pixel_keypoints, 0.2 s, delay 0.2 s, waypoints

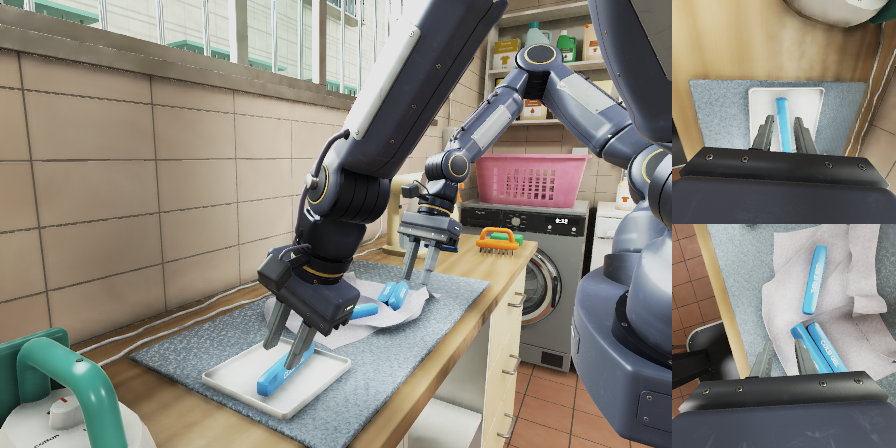R 154 100 784, -30 95 -10, -70 -15 70, 30. L -66 156 507, -35 86 36, -75 -49 44, 28. Base. Camera 305, 1 -99 -17

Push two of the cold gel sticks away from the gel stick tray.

R577469526586563545552552550 L466515620439625599470652580 B500500500
